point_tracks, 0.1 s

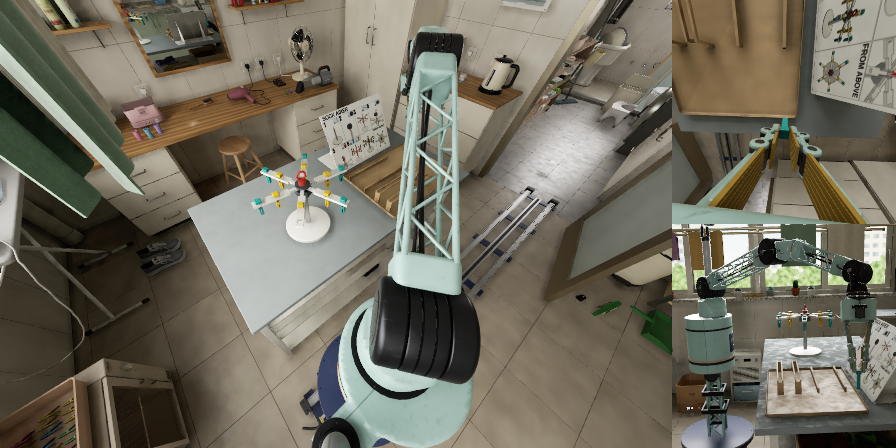R 418 -566 1235, 20 49 85, -53 -67 52, 19. Base. Camera 1643, 0 -61 -79
0: (412.8, 99.4, 1.133)
1: (413.3, 121.9, 1.225)
2: (408.3, 118.8, 1.245)
base: (0.000, 0.000, 0.000)

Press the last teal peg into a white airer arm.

0: (412.8, 99.4, 1.134)
1: (412.1, 121.1, 1.230)
2: (409.5, 119.6, 1.240)
